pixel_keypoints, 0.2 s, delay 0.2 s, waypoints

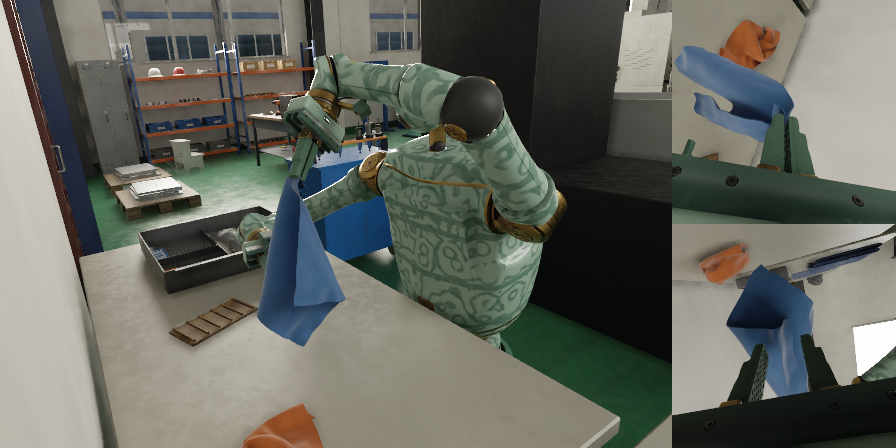R -114 100 953, 45 39 -80, 89 -20 40, 36. L -65 -88 762, -28 90 -32, -57 -43 -70, 3. Base. Camera 570, -7 -94 -32

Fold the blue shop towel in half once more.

R429532499434572499459563500 L488342501455415494468429491 B500500500
